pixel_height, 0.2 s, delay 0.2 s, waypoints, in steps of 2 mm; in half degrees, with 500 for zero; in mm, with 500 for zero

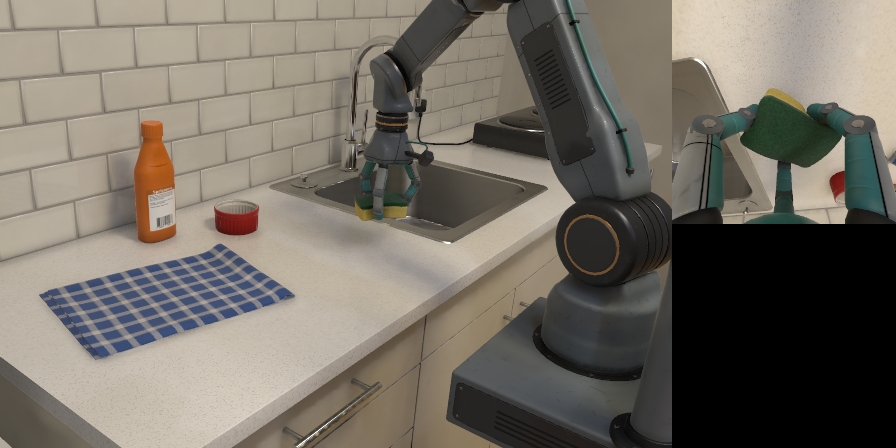R 114 416 1191, 0 100 -1, -98 0 -21, 57, tips 0 -35 147, 32 19 147, -32 18 147. Camera 1412, 2 36 93, 100 -5 0

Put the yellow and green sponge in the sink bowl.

R400189497501499500484t500505499i495496499m505496499
